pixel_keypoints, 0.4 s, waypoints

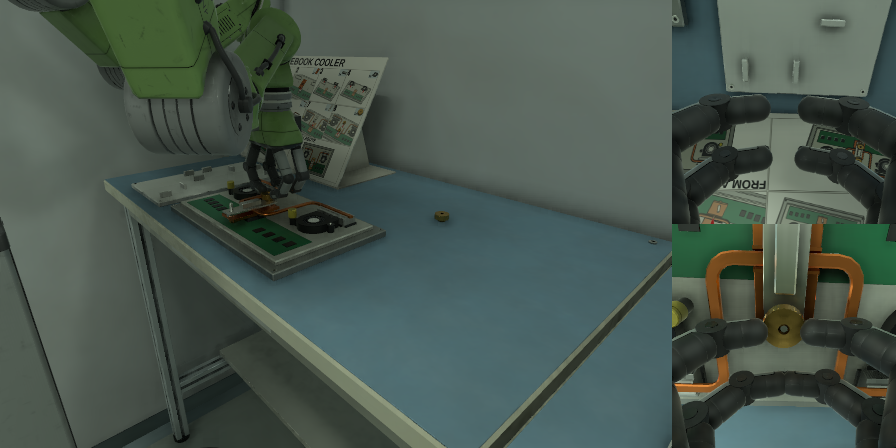R -103 -51 762, -1 93 38, -70 -28 66, 18, tips 19 -17 130, 18 18 130, -18 5 129, -18 -5 129. L -183 -231 1017, 1 92 39, -66 -28 69, 15, tips 18 15 130, 18 -16 131, -18 -15 130, -18 15 130. Base. Camera 283, -1 -92 -39

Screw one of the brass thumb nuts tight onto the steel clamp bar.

R437357488439465480444459477t499516490i501476484m500479484r500520485 L418274499418351502427355497t500499500i500499499m500499500r500500500 B501500500
